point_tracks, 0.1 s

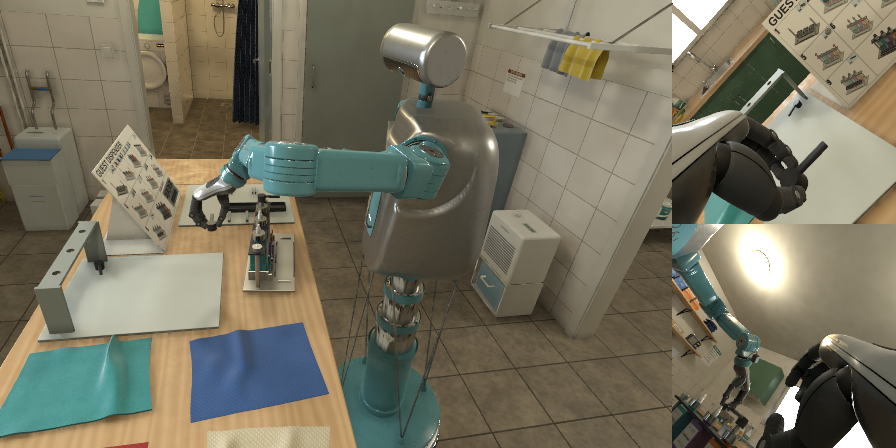R -64 -174 1377, -54 67 -51, -13 -66 -74, 22, tips 17 21 106, 17 73 108, 6 44 74. L -317 -4 1064, -8 87 49, 99 1 14, 17, tips 15 -31 124, 24 -63 125, 6 -63 125. Base. Camera 740, 8 -87 -49
0: (335.2, 149.5, 1.438)
1: (316.7, 175.3, 1.393)
2: (314.6, 165.6, 1.362)
3: (0.017, 0.021, 0.106)
4: (0.017, 0.073, 0.108)
5: (0.006, 0.044, 0.074)
10: (207.8, 178.2, 1.005)
11: (218.6, 221.4, 1.067)
12: (203.5, 221.2, 1.062)
13: (0.015, -0.031, 0.124)
14: (0.024, -0.063, 0.125)
15: (0.006, -0.063, 0.125)
base: (0.000, 0.000, 0.000)

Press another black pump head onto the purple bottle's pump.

0: (335.2, 149.4, 1.438)
1: (316.8, 175.3, 1.393)
2: (314.6, 165.6, 1.362)
10: (211.5, 175.3, 1.009)
11: (218.9, 218.8, 1.068)
12: (210.2, 218.0, 1.068)
13: (0.015, -0.046, 0.119)
14: (0.023, -0.056, 0.123)
15: (0.006, -0.054, 0.122)
